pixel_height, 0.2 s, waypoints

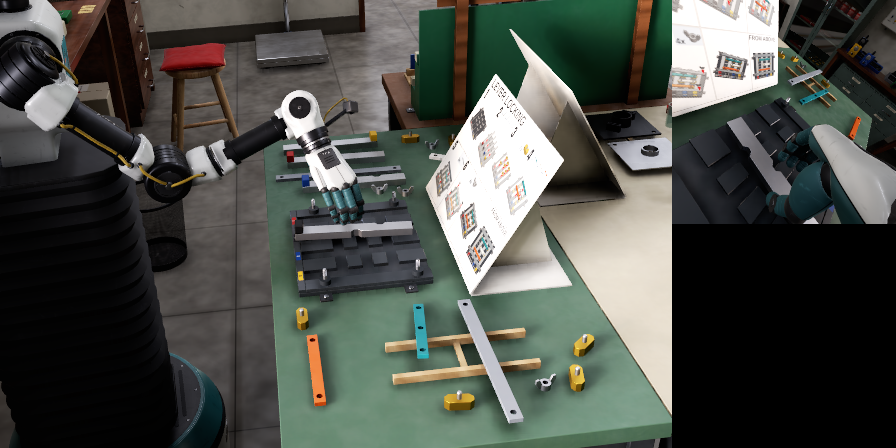R -17 805 1415, 13 99 7, 46 0 -89, 41, tips 15 19 124, 21 75 126, 4 75 125, -13 76 122, -27 77 109. Base. Camera 877, -3 51 86, 100 5 0

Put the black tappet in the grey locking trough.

R348208072499463501499t500500500i500500500m500500500r500500500l500500500
